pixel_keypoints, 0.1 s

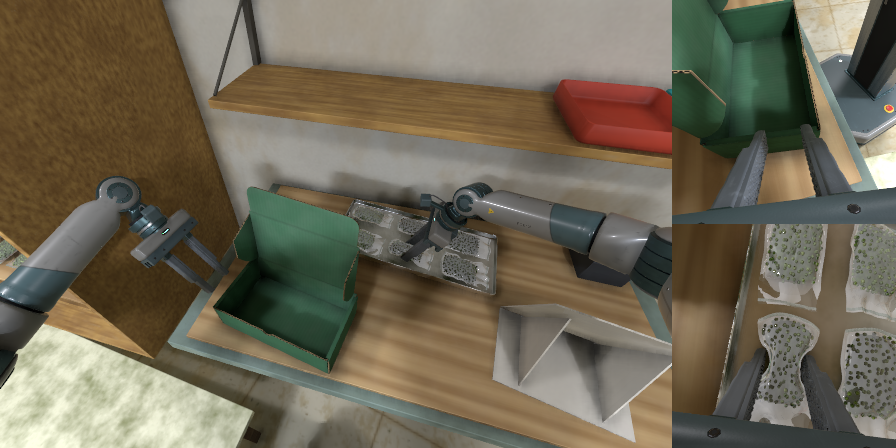R 213 78 876, -39 52 76, 37 -67 64, 43. L -280 129 690, 59 71 38, -40 67 -63, 40. Base. Head 0 46. Camera 1539, 0 -69 -72

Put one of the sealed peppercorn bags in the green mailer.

R597508500568548504573528497 L338528500 B500500500
